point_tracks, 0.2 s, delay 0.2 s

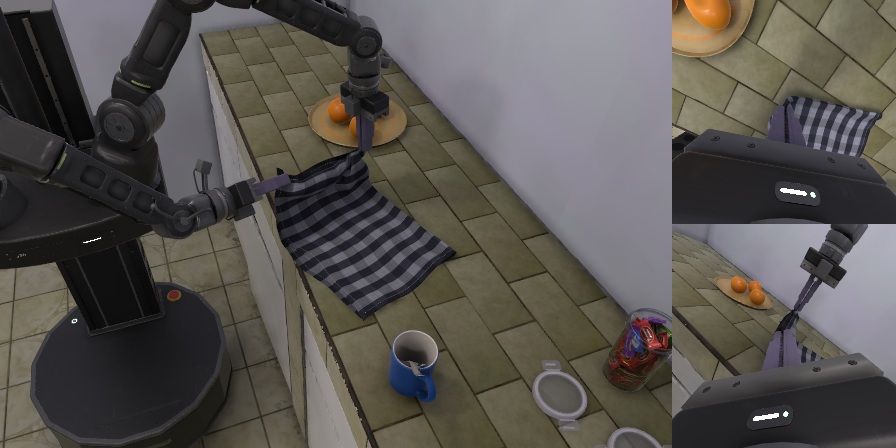R -116 -93 1158, 71 -33 62, 60 -18 -78, 3. L 68 -187 1254, 5 71 71, 63 53 -57, 3. Camera 879, 2 -72 -70
0: (235.4, 196.5, 1.083)
1: (278.4, 181.0, 1.167)
2: (284.0, 178.5, 1.150)
10: (363.4, 98.3, 1.170)
11: (367.5, 145.2, 1.248)
12: (361.0, 140.9, 1.261)

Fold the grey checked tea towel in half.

0: (240.0, 195.2, 1.050)
1: (287.7, 182.0, 1.128)
2: (293.0, 182.5, 1.113)
10: (374.6, 99.3, 1.134)
11: (377.2, 148.6, 1.209)
12: (372.2, 142.7, 1.226)
